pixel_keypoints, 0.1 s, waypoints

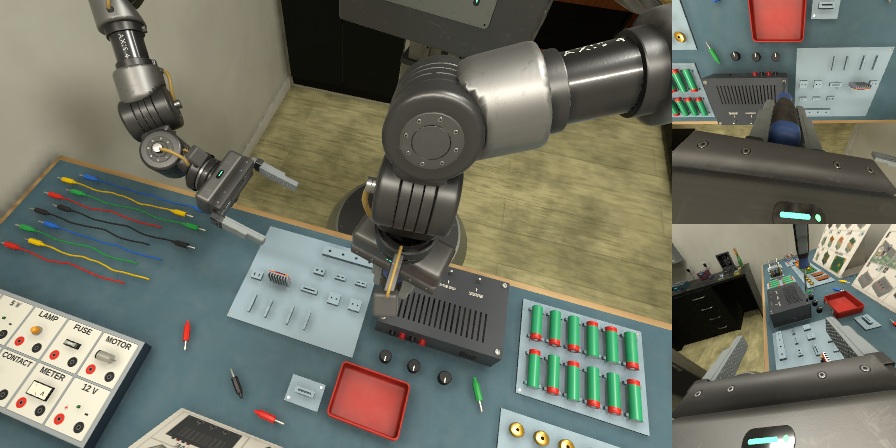R -105 -24 668, 89 46 0, -40 78 -47, 110. L 79 82 539, 2 53 85, -85 -44 29, 29. Base. Camera 719, -2 -53 -85

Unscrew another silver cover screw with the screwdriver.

R378431502456438501420524500 L566523504547586490562586516 B500500500
